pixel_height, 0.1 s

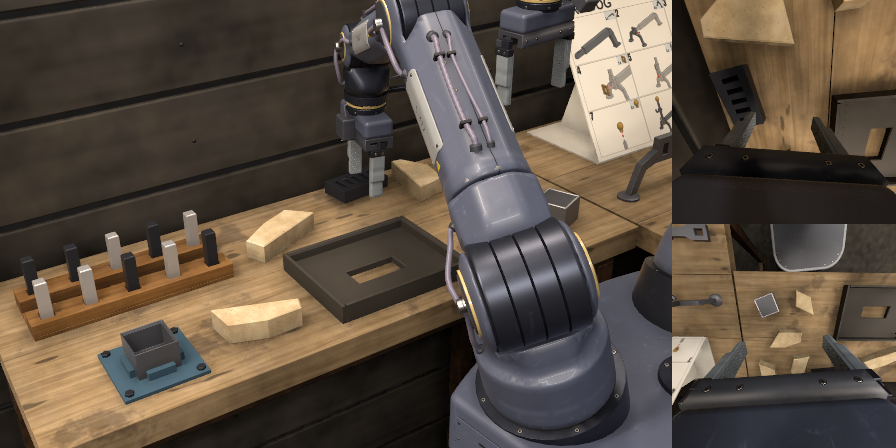R 280 415 1191, 0 100 0, -80 0 -60, 110. L 30 578 1238, -2 100 3, 34 4 -94, 80. Base. Camera 644, -1 47 88, 100 3 0

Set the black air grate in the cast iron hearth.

R531086229500500500500 L363175065501517503509
